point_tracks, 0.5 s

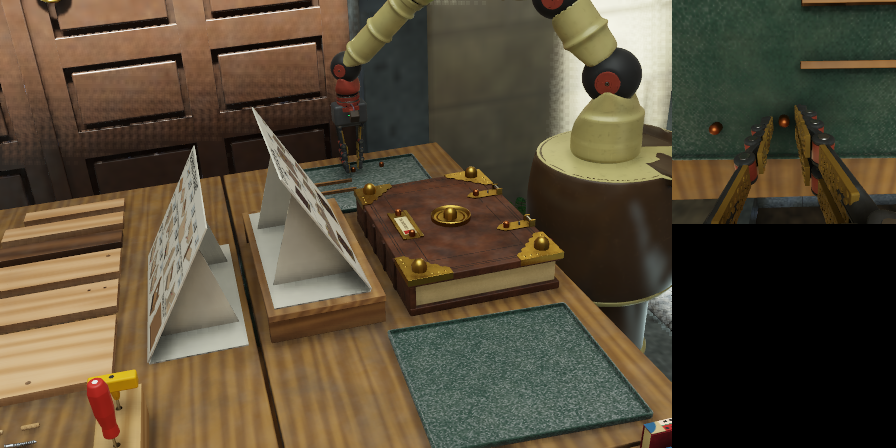R 48 -175 2118, 8 88 46, -97 17 -16, 26. Base. Camera 1720, -7 -88 -46
0: (348.8, 121.5, 2.062)
1: (359.6, 160.2, 2.122)
2: (343.8, 162.7, 2.114)
base: (0.000, 0.000, 0.000)

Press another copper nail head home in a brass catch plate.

0: (349.3, 123.0, 2.063)
1: (355.5, 162.3, 2.121)
2: (348.6, 163.4, 2.117)
